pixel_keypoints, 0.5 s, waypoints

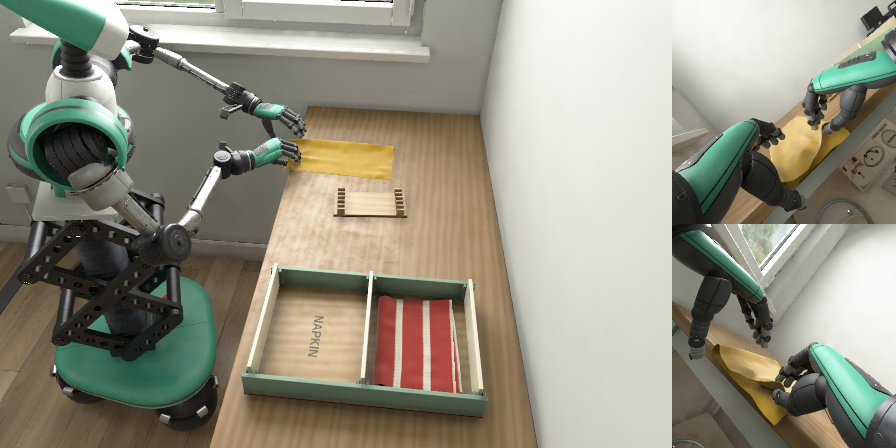R -131 -196 1670, 68 29 68, 60 -75 -28, 9, tips 15 35 125, 21 58 126, 4 59 125, -12 57 122, -28 58 110. L -150 -267 1737, 52 78 34, -73 20 65, 86, tips 15 4 124, 21 -98 125, 4 -97 125, -13 -98 121, -27 -96 106. Base. Camera 975, 0 -75 -66

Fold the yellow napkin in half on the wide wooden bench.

R425380500453406500457399501t500510500i500490499m500490500r500490500l501491500 Lt500500500i500501500m500500500r500500500l500498500 B500500500
